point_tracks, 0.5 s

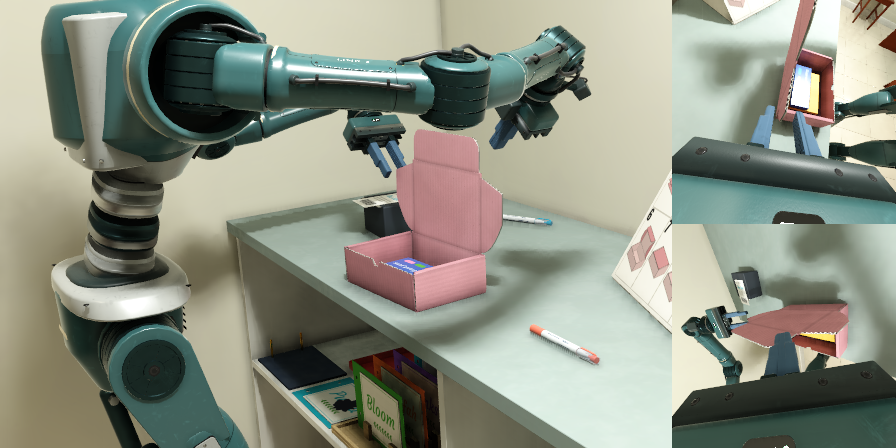R 268 -138 1547, -29 56 78, 41 81 -43, 0. L 112 -105 1804, 38 78 -49, -87 13 -47, 27. Base. Camera 1338, -8 -96 -25
0: (530.8, 91.0, 1.453)
1: (494.9, 134.8, 1.551)
2: (500.7, 144.1, 1.543)
10: (368.2, 122.5, 1.863)
11: (382.7, 169.4, 1.793)
12: (403.4, 166.9, 1.815)
base: (0.000, 0.000, 0.000)

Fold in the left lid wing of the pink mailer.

0: (516.7, 92.5, 1.485)
1: (482.0, 134.5, 1.584)
2: (488.4, 144.9, 1.574)
10: (375.7, 135.2, 1.844)
11: (391.7, 183.1, 1.775)
12: (410.9, 180.5, 1.796)
